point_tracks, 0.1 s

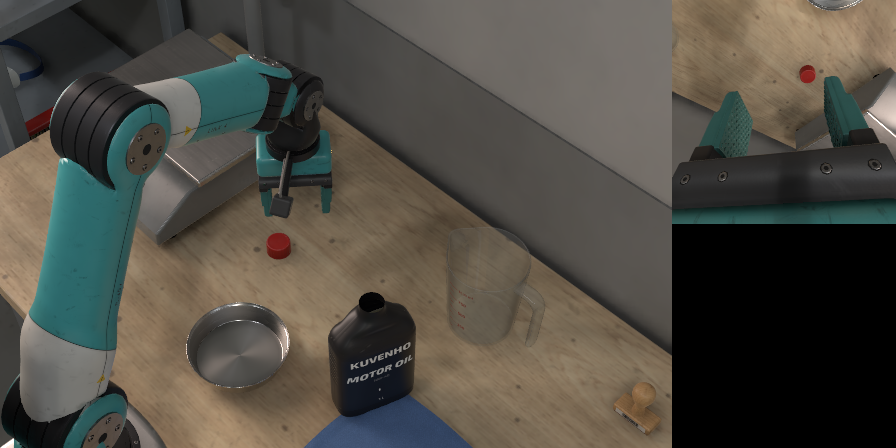R -53 -34 1443, 2 66 75, -100 6 -3, 66. Camera 1317, -2 -66 -75
0: (291.4, 133.6, 1.353)
1: (327.4, 196.2, 1.444)
2: (263.8, 199.9, 1.442)

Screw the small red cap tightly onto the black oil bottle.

0: (282.7, 132.2, 1.419)
1: (317.0, 188.4, 1.514)
2: (257.2, 198.5, 1.504)
